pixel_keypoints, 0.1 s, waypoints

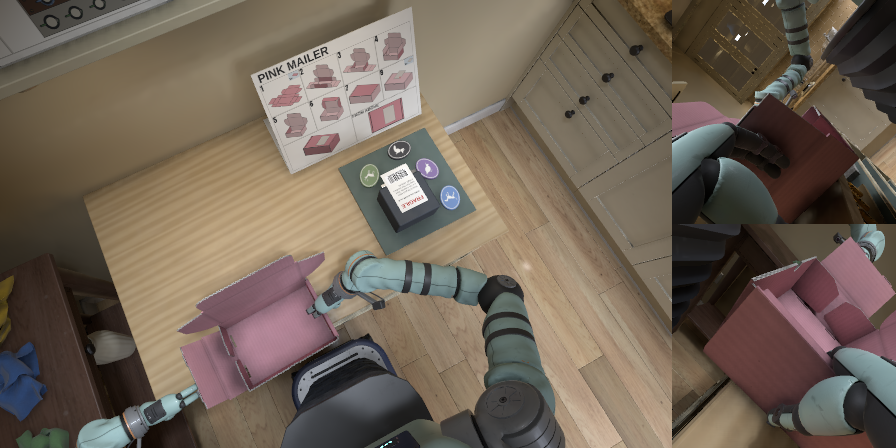R -26 211 1037, -7 31 95, -87 44 -21, 5, tips 13 44 103, 18 61 105, 4 61 105. L -314 381 925, 45 -5 89, -71 58 39, 61, tips 13 -2 105, 18 -76 106, 4 -76 106. Base. Camera 1940, 0 -27 -96

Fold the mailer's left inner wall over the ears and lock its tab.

R491614507491621506486626508t502512495i500494499m500498500 L316785498351759499373734496t500501500i500499500m499499500 B500501500
